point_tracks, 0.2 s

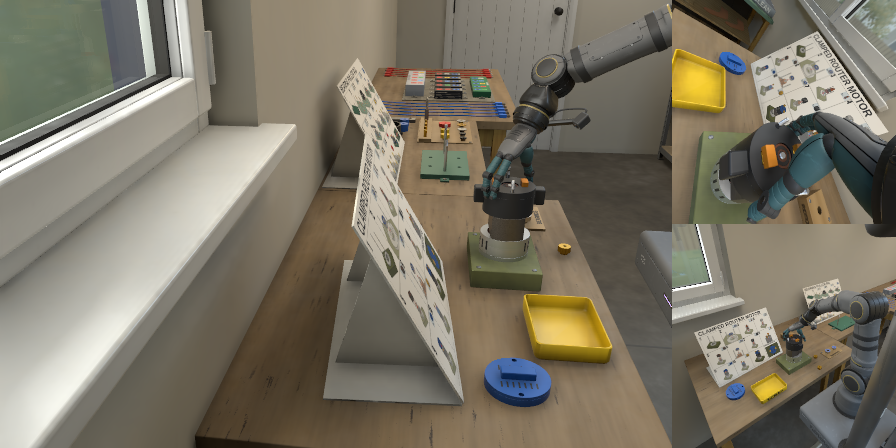R 319 -65 1152, 1 91 40, -81 25 -54, 81, tips 11 -18 99, 18 91 102, 4 91 103. Base. Camera 575, -1 -91 -40
0: (516.2, 123.2, 1.104)
1: (526.7, 181.6, 1.179)
2: (490.7, 193.4, 1.125)
3: (0.011, -0.018, 0.099)
4: (0.018, 0.091, 0.102)
5: (0.004, 0.091, 0.103)
base: (0.000, 0.000, 0.000)

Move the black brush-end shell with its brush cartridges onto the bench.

0: (516.2, 123.2, 1.104)
1: (525.1, 182.2, 1.177)
2: (492.4, 192.9, 1.128)
3: (0.011, -0.006, 0.104)
4: (0.018, 0.081, 0.105)
5: (0.004, 0.085, 0.105)
base: (0.000, 0.000, -0.001)
